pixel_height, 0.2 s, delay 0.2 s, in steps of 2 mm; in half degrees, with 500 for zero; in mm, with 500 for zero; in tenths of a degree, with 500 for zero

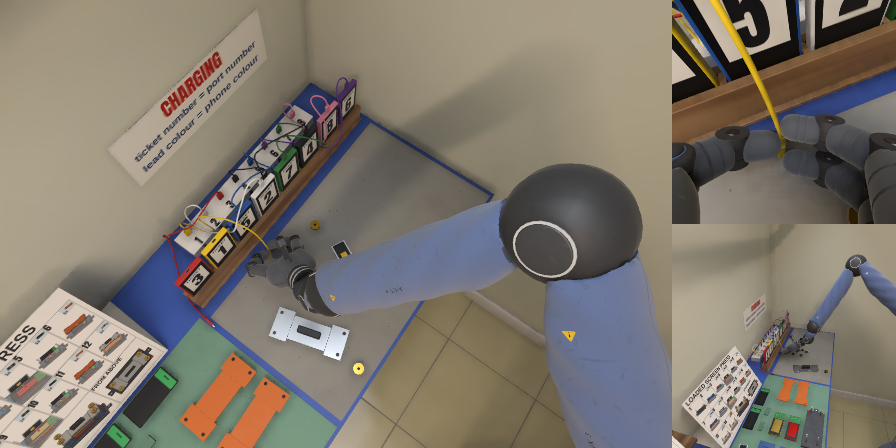R -154 1023 318, -49 68 54, 84 19 51, 0, tips 0 -14 159, 15 6 160, -15 10 160. Base. Camera 1880, 1 94 35, 100 -1 0

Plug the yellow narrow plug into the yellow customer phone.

R269251429492502498501t500502499i500498499m500499498 B500500500
